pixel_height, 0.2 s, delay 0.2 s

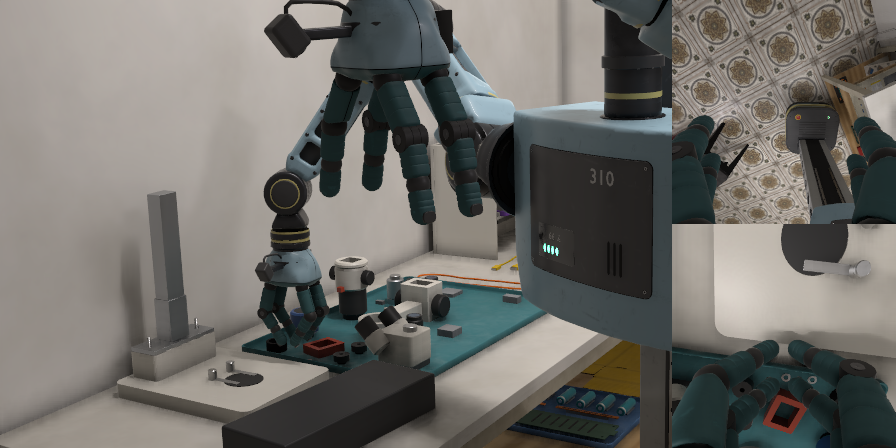R -89 505 1606, -1 100 -5, -89 1 45, 7, tips 19 -12 131, 19 11 131, -19 12 131, -19 -12 131. L 36 137 771, 0 100 0, -47 0 88, 112, tips 19 66 131, 19 -66 131, -19 -66 131, -19 66 131. Base. Camera 567, -1 20 98, 100 5 0

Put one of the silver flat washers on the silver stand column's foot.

R298341041505521497501t500500500m500500501r500500500 L394186430500500500500 B500500500
